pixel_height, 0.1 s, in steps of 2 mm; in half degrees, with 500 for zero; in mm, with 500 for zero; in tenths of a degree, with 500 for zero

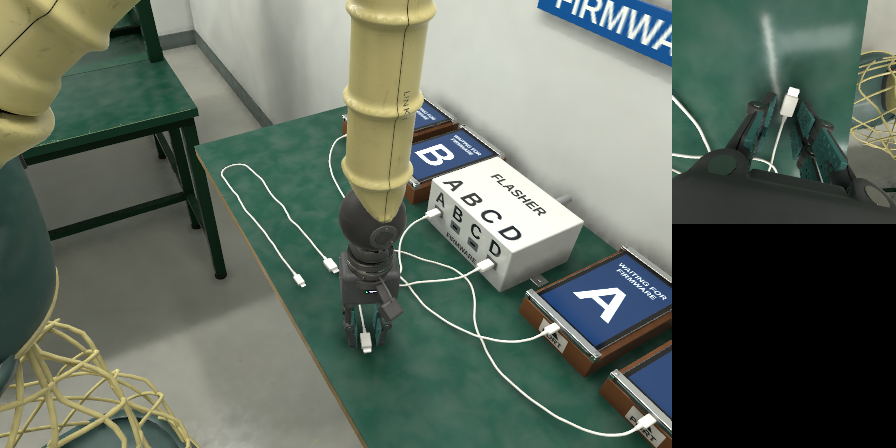R 46 664 493, 0 100 0, -100 0 -8, 30. Base. Camera 1503, 0 67 74, 100 0 0

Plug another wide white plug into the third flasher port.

R364326419500500500490
